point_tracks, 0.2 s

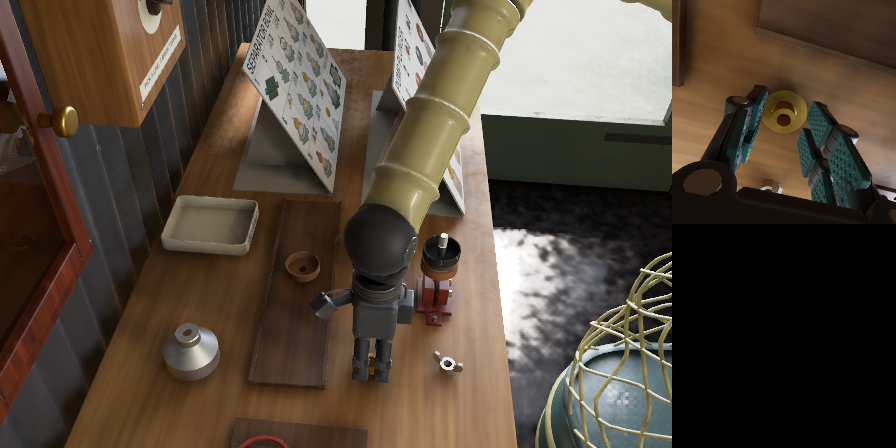R 52 189 938, -1 74 67, 9 -67 74, 42. Base. Camera 1585, 1 -74 -68
0: (374.9, 299.4, 0.857)
1: (369.9, 372.9, 0.915)
2: (372.1, 337.4, 0.960)
base: (0.000, 0.000, 0.000)

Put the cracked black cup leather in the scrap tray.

0: (376.3, 287.6, 0.842)
1: (371.0, 364.2, 0.899)
2: (373.4, 326.3, 0.947)
